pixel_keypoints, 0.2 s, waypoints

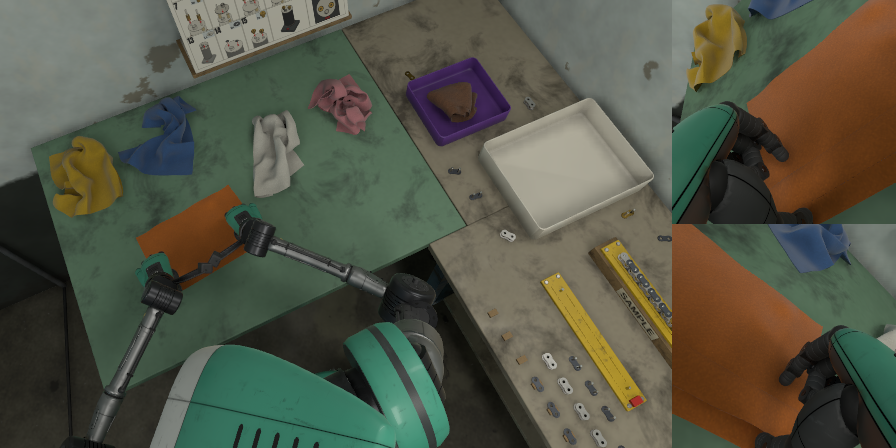R -232 24 1300, -2 36 93, -54 -79 29, 31, tips 15 13 125, 15 75 125, 7 44 74, -10 40 66, -22 39 59. L -395 126 1258, -3 36 93, 54 79 -29, 31, tips 15 -14 124, 15 -75 125, 6 -44 74, -10 -40 66, -21 -39 60. Base. Camera 2042, 0 -39 -92

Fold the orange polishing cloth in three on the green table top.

R399486500410523501402503499t501502500i500500500m500500500r500500500l500500500 L321554498340587499331565498t500497501i500500500m500500499r500500499l501500500
